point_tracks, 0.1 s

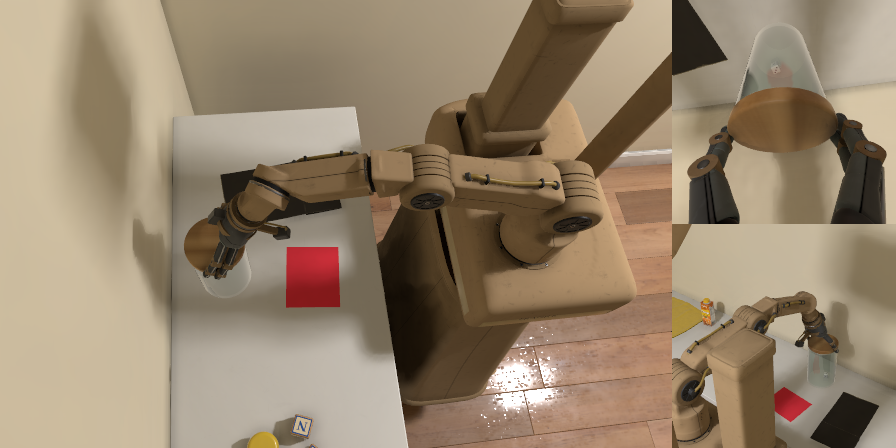R -206 34 927, -51 38 77, 2 90 -43, 96, tips 0 -57 123, 10 54 123, -10 54 124. Camera 1835, 6 -41 -91
0: (241.5, 215.9, 0.835)
1: (217.9, 212.7, 0.952)
2: (212.6, 274.6, 0.903)
3: (0.000, -0.057, 0.123)
4: (0.010, 0.054, 0.123)
5: (-0.010, 0.054, 0.124)

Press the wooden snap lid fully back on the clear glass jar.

0: (242.2, 216.4, 0.838)
1: (218.2, 217.0, 0.952)
2: (213.7, 270.6, 0.909)
3: (0.000, -0.019, 0.123)
4: (0.010, 0.024, 0.124)
5: (-0.010, 0.025, 0.125)
